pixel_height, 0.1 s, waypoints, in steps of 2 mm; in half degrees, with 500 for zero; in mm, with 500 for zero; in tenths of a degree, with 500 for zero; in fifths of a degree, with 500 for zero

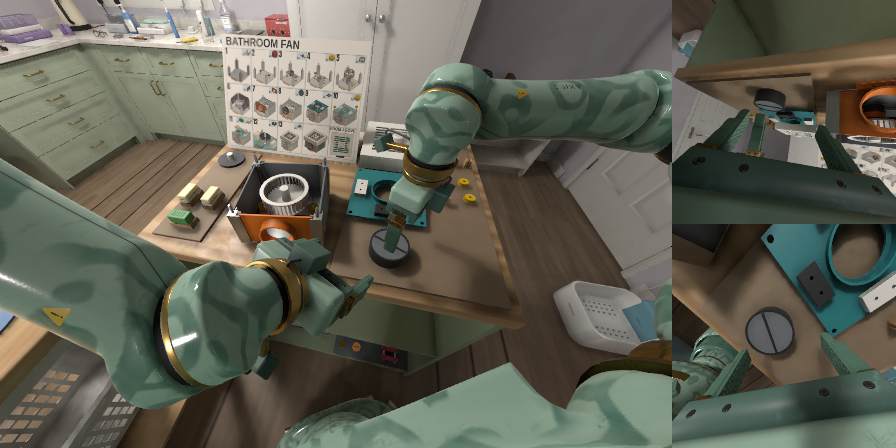R 128 324 264, 0 100 -1, 63 0 78, 97. L 3 299 172, 47 64 61, -78 -2 63, 92. Base. Head -17 50. Camera 1264, 0 77 64, 100 0 0

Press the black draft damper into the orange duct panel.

R393237458500500500497 L337263482500500500500 B500500500 E500500
